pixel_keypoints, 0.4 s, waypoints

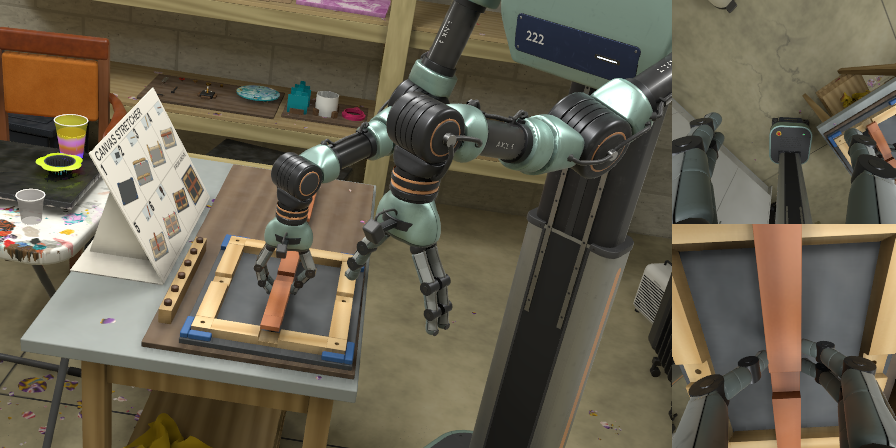R -103 118 1571, -14 87 47, -99 -17 2, 27, tips 0 -22 145, 12 22 146, -12 22 146. L 76 93 1067, -13 88 45, -71 -40 58, 126, tips 0 75 145, 12 -74 147, -12 -74 147. Base. Camera 891, 13 -88 -45

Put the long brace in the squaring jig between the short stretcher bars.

R453510501454593501437588501t500531485i500474490m500475490 L572482500 B500500500
